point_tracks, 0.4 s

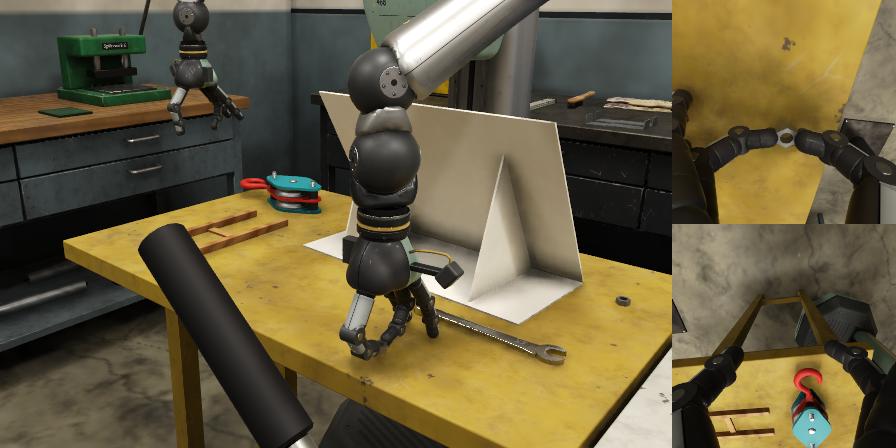R -310 -221 1465, -1 95 32, 68 -23 69, 72, tips 0 -46 145, 23 103 129, 0 44 147, -23 102 129. L 53 149 782, 0 95 32, -62 25 -74, 13, tips 0 18 129, 23 -83 143, 0 -13 130, -23 -92 138. Base. Camera 1263, 0 -95 -32
0: (193.6, 69.7, 1.427)
1: (179.6, 127.0, 1.433)
2: (213.6, 121.8, 1.497)
3: (0.000, -0.046, 0.145)
4: (0.023, 0.103, 0.129)
5: (0.000, 0.044, 0.147)
6: (-0.023, 0.102, 0.129)
10: (381.6, 254.3, 0.743)
11: (371.6, 353.3, 0.770)
12: (387.3, 342.6, 0.794)
13: (0.000, 0.018, 0.129)
14: (0.023, -0.083, 0.143)
15: (0.000, -0.013, 0.130)
16: (-0.023, -0.092, 0.138)
base: (0.000, 0.000, 0.000)

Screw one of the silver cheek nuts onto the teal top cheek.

0: (193.6, 69.7, 1.427)
1: (179.6, 127.0, 1.433)
2: (213.7, 121.9, 1.497)
4: (0.023, 0.102, 0.129)
6: (-0.023, 0.103, 0.130)
10: (381.7, 245.6, 0.739)
11: (374.8, 343.4, 0.770)
12: (384.4, 336.9, 0.785)
13: (0.000, 0.015, 0.127)
14: (0.023, -0.082, 0.143)
15: (0.000, -0.008, 0.128)
